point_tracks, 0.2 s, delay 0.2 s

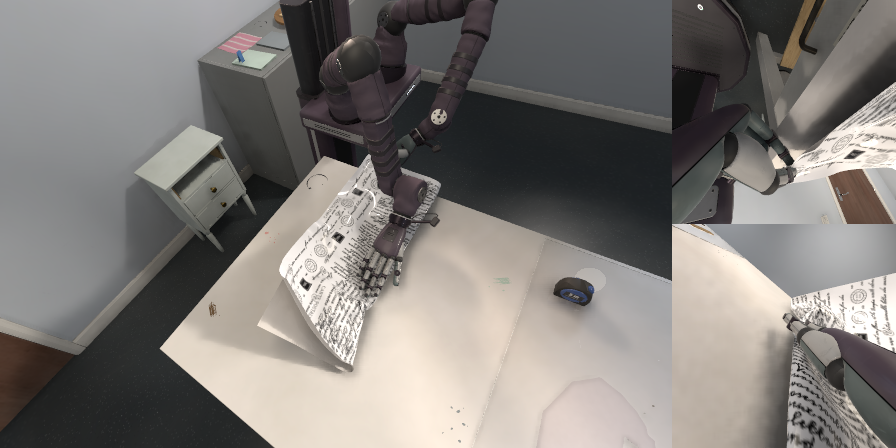R 159 142 975, -3 77 64, -52 53 -67, 31, tips 61 118 83, 27 160 110, 4 168 120, -18 161 111, -41 136 96. L 141 -209 1127, -92 32 -22, 5 -47 -88, 0, tips 12 -34 140, 16 -42 141, 7 -38 65, -9 -36 58, -23 -35 52. Camera 1754, -13 -57 -81
0: (394.0, 240.9, 0.899)
1: (391.5, 265.0, 0.992)
2: (384.4, 275.7, 0.958)
3: (0.061, 0.118, 0.083)
4: (0.027, 0.160, 0.110)
5: (0.004, 0.168, 0.120)
6: (-0.018, 0.161, 0.111)
7: (-0.041, 0.136, 0.096)
10: (406.2, 153.1, 1.153)
11: (376.3, 160.7, 1.118)
12: (375.4, 164.4, 1.136)
13: (0.012, -0.034, 0.140)
14: (0.016, -0.042, 0.141)
15: (0.007, -0.038, 0.065)
16: (-0.009, -0.036, 0.058)
17: (-0.023, -0.035, 0.052)

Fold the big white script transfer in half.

0: (393.7, 242.7, 0.895)
1: (391.2, 266.7, 0.989)
2: (384.1, 277.7, 0.955)
4: (0.028, 0.159, 0.110)
5: (0.005, 0.172, 0.114)
10: (406.3, 153.2, 1.153)
11: (376.4, 160.8, 1.118)
12: (375.5, 164.4, 1.136)
13: (0.015, -0.044, 0.137)
14: (0.017, -0.033, 0.137)
17: (-0.023, -0.035, 0.053)
